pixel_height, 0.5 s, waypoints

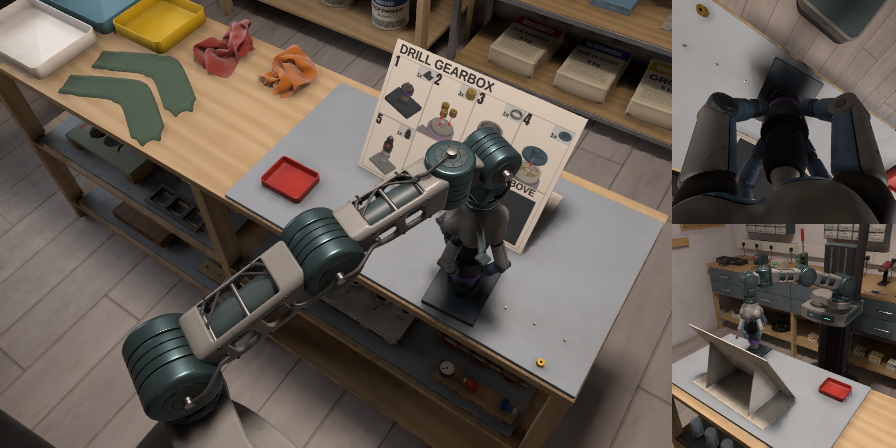R 189 931 612, 0 100 0, -66 0 76, 60, tips 0 -39 157, 40 0 157, 0 39 157, -39 0 157. Camera 1063, -5 80 60, 100 6 0

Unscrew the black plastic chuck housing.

R468255132500510500507t500497500i503500500m500503500r496500500
